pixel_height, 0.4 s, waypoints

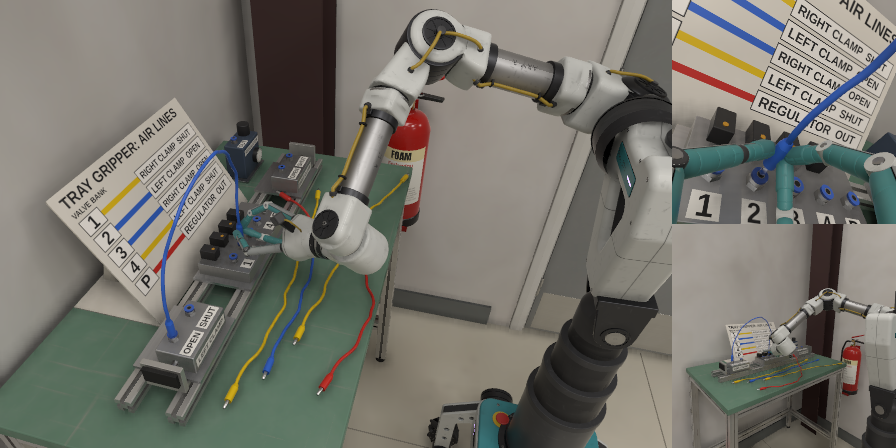R -179 627 775, -77 32 55, 56 -7 83, 6, tips 0 -15 198, 4 5 197, -6 4 197. Camera 740, 1 62 78, 100 -1 0

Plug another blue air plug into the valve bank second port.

R243234098500500500508t500527489i493480493m505482495
